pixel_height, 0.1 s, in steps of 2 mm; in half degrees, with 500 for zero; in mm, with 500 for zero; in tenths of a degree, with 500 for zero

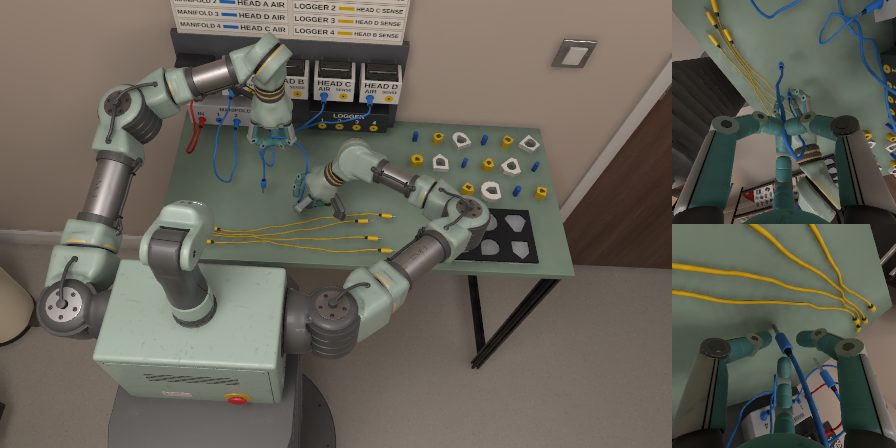R -38 1122 772, -53 84 7, -85 -53 -1, 32, tips 0 -25 145, 21 13 145, -20 12 145. L -95 911 785, 0 100 0, 3 0 100, 0, tips 0 9 133, 7 -4 134, -4 -3 133. Base. Camera 2035, 4 85 53, 100 -5 0

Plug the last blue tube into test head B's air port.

R299201456500500500507t500498501i501501502m497501502 L273142562t500495496i491505494m506505494 B500500500
